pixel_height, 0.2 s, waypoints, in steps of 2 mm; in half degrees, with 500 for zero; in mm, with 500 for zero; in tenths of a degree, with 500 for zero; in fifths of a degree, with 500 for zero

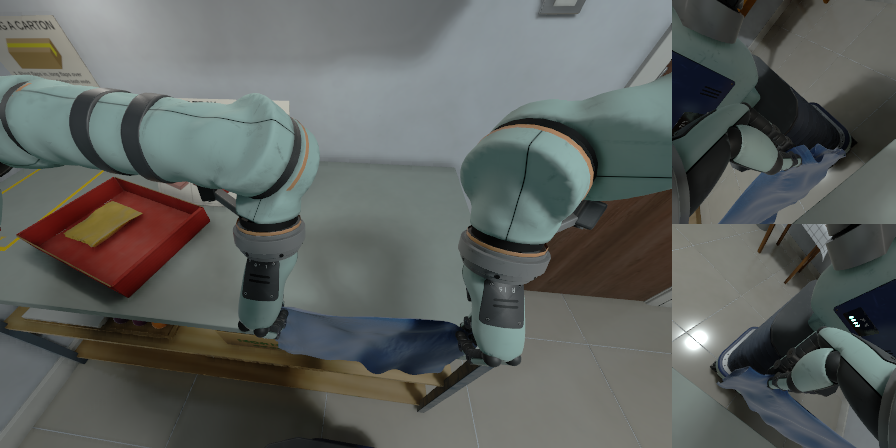R 147 309 109, 3 97 23, -13 24 -96, 0, tips 12 32 106, 20 40 105, 5 41 107. L -83 309 140, 3 97 24, 13 -24 96, 0, tips 13 -29 105, 16 -42 105, 4 -40 105. Base. Head 8 36. Camera 1313, -2 73 68, 100 3 0

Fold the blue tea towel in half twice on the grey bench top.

R468334502500500500500t503525490i496488494m499491495 L275311502t502478491i500515494m500506497 B500500500
